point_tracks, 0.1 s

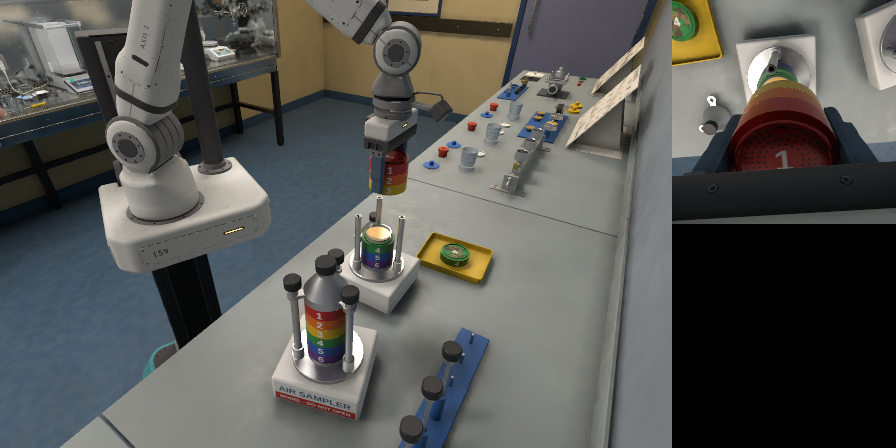R 97 -86 718, 1 83 56, -57 46 -68, 70. Base. Camera 613, 0 -83 -56
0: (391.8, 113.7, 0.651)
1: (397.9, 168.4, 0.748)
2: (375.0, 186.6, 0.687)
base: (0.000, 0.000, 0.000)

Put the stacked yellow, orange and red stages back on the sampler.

0: (385.1, 133.3, 0.688)
1: (390.7, 183.5, 0.783)
2: (370.4, 200.5, 0.728)
